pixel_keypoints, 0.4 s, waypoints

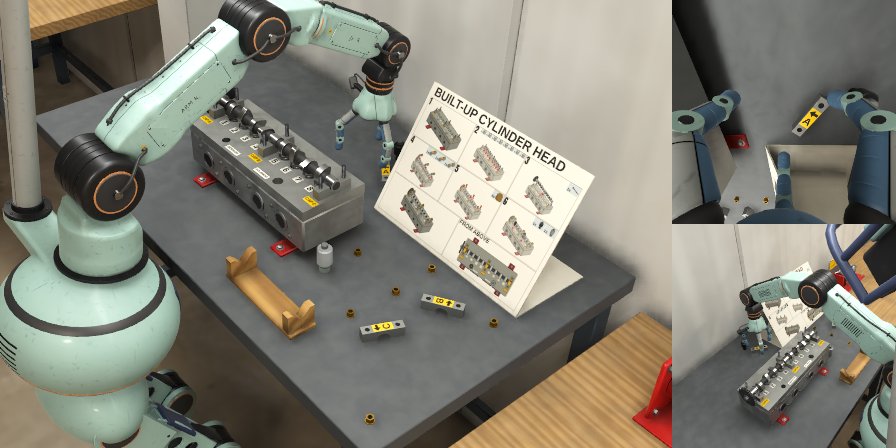R 69 -171 1953, -14 77 62, 99 8 11, 107, tips 0 -62 147, 53 31 147, -53 31 147. Base. Camera 1988, 1 -78 -62

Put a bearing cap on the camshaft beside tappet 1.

R545332509508396511567405508t500500500i500500500m500500500
